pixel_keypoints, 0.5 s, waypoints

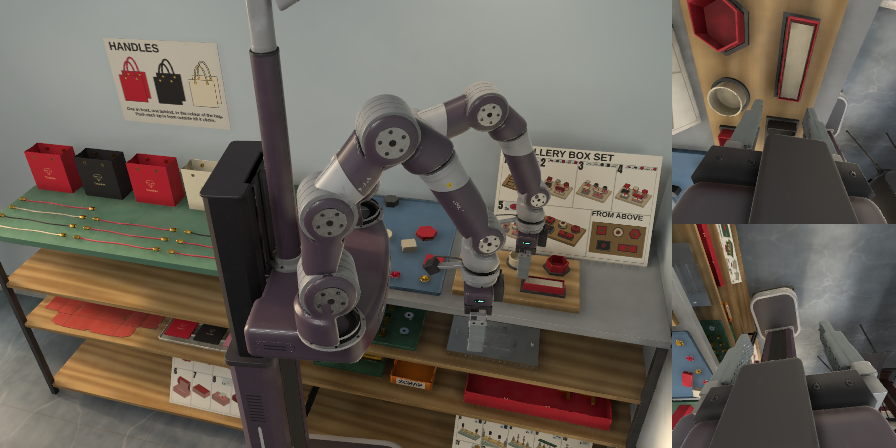R 269 198 1222, 5 82 57, -15 57 -81, 94. L 485 108 1623, 7 82 57, -32 55 -77, 57. Base. Camera 1122, -6 -82 -57

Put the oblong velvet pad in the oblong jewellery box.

R641579500635621500637682500 L612484541606551541615528538 B500500500
